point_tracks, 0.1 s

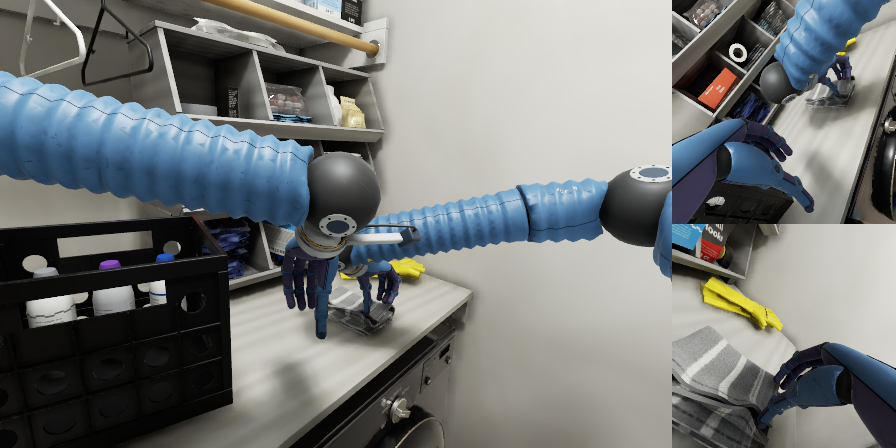R 91 189 807, 16 89 43, 70 -41 58, 42, tips 15 13 144, 23 70 142, 6 70 142, -10 70 138. L -33 136 512, -7 94 32, 35 33 -88, 58, tips 15 -5 144, 23 -77 142, 6 -78 142, -11 -78 137. Camera 432, 5 -97 -24
0: (367.2, 259.9, 0.756)
1: (364.5, 309.6, 0.789)
2: (381.2, 295.4, 0.825)
3: (0.015, 0.013, 0.144)
4: (0.023, 0.070, 0.142)
5: (0.006, 0.070, 0.142)
6: (-0.010, 0.070, 0.138)
10: (317.5, 239.3, 0.473)
11: (320.9, 328.6, 0.478)
12: (305.9, 299.6, 0.546)
13: (0.015, -0.005, 0.144)
14: (0.023, -0.077, 0.142)
15: (0.006, -0.078, 0.142)
16: (-0.011, -0.078, 0.137)

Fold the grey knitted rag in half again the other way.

0: (365.6, 265.1, 0.756)
1: (364.1, 314.1, 0.791)
2: (380.6, 299.3, 0.827)
4: (0.023, 0.071, 0.142)
6: (-0.011, 0.070, 0.137)
10: (317.6, 239.4, 0.473)
11: (321.0, 328.6, 0.478)
12: (306.0, 299.6, 0.546)
13: (0.015, -0.005, 0.143)
16: (-0.011, -0.079, 0.137)
